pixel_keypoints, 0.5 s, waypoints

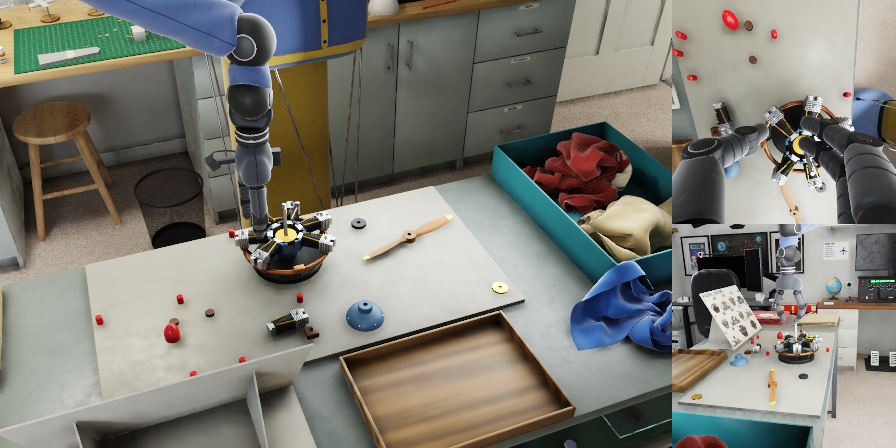R -153 -10 1378, -2 79 61, -21 -60 77, 40, tips 0 -32 176, 15 31 178, -15 31 178. Base. Camera 1014, -1 -78 -62

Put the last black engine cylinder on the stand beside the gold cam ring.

R454540461465631461450596465t500495500i500505500m500505500 B500500500
